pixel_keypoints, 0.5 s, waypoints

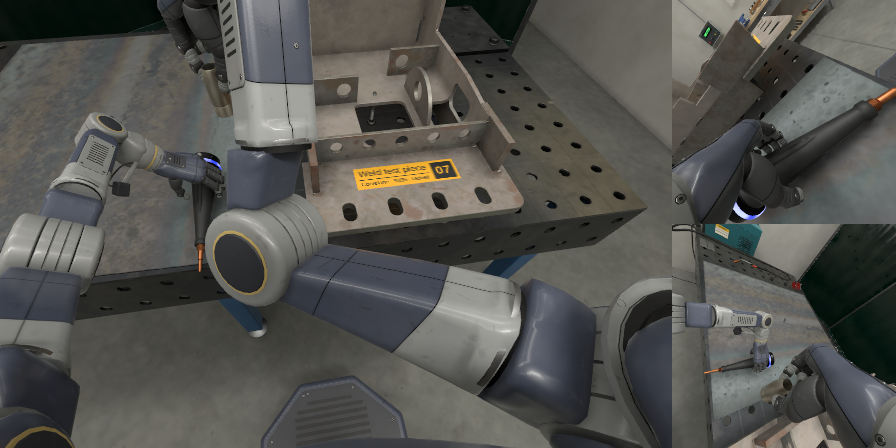R -158 -190 394, 0 56 83, -81 -49 33, 10, tips 14 30 124, 16 65 125, 6 45 63, -10 43 56, -22 42 51. L -341 -77 773, -2 45 89, -99 13 -8, 67, tips 15 -6 125, 21 -88 125, 4 -88 125, -12 -89 122, -27 -88 109. Head -9 56. Camera 641, 0 -55 -83

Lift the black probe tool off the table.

R338121498383285503372277495t503517495i502483495m500500500r500500500l500500500 L348413508349459506387453507t500501500i500500500m500500500r500500500l499497499
